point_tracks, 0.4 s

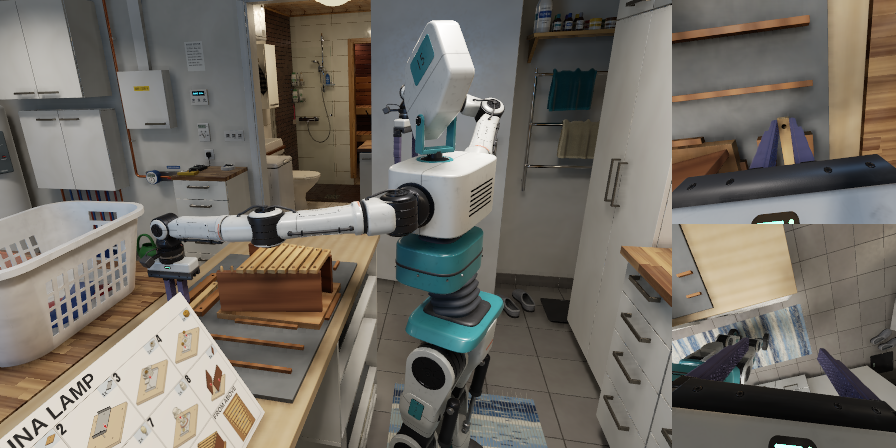R 272 -238 1648, 3 94 33, 60 -28 75, 128. L -436 250 1201, 3 94 33, -98 -4 21, 21. Base. Camera 647, -3 -94 -33
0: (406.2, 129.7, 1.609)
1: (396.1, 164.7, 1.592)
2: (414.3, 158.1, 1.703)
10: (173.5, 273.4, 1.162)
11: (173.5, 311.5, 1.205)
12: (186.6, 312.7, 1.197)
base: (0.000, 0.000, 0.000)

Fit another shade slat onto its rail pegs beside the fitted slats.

10: (173.1, 269.6, 1.158)
11: (175.0, 308.1, 1.201)
12: (184.5, 309.0, 1.195)
